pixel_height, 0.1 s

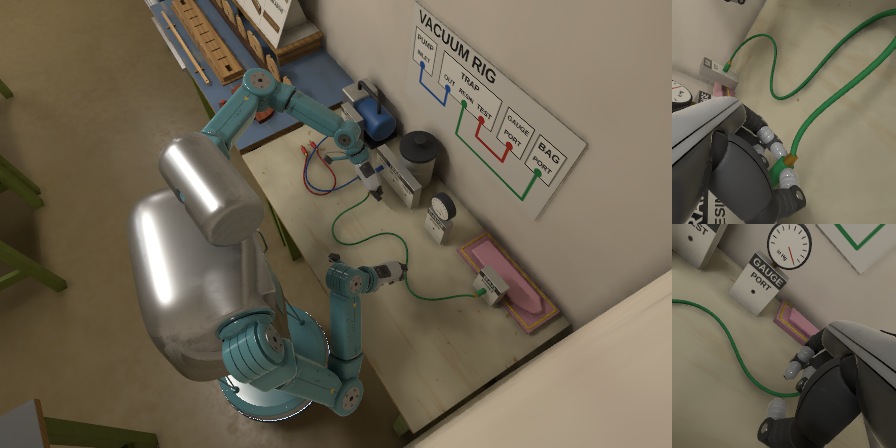R 75 1086 433, 11 99 5, 91 -12 39, 14, tips 17 26 106, 17 68 108, 6 43 74. L 50 1140 759, 18 98 11, -51 0 86, 4, tips 17 -33 107, 19 -59 108, 7 -44 66. Base. Camera 1179, -5 87 49, 100 6 0

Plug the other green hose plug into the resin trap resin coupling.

R388281093500500500499t500500500i501501500m500500499 L374191038500499500497t500498499i500504498m500500500
